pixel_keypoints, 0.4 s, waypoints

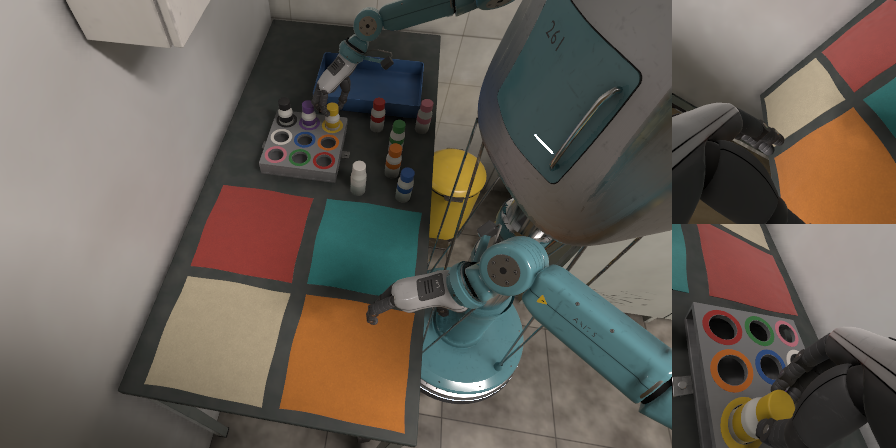R -8 -303 1119, -1 52 85, -86 44 -28, 25, tips 15 27 124, 21 67 125, 4 67 125. L 122 147 715, 0 54 84, 100 -2 2, 96, tips 15 12 123, 21 -106 124, 4 -106 125. Base. Camera 885, 0 -54 -84

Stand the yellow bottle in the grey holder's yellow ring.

R496270502500323500491329503t500512497i500493498m500496499 B500500500
